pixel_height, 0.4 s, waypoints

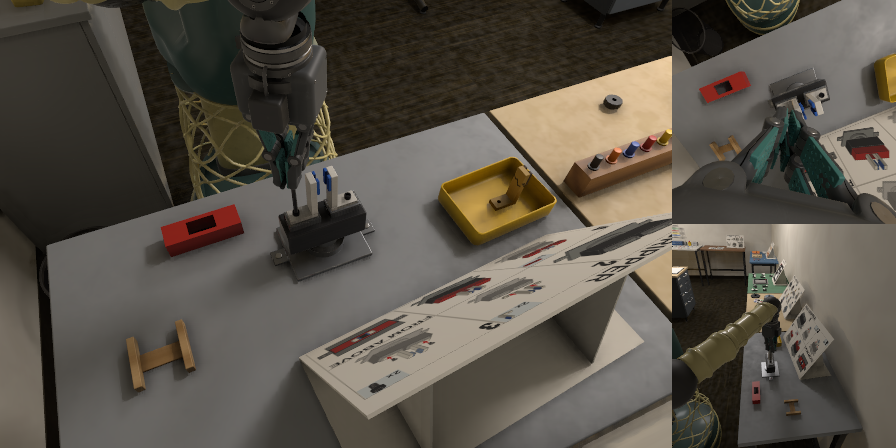R -53 408 379, 0 100 0, 97 0 -25, 4. Camera 601, 0 81 58, 100 0 0

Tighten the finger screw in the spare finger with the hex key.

R290163193500587500496
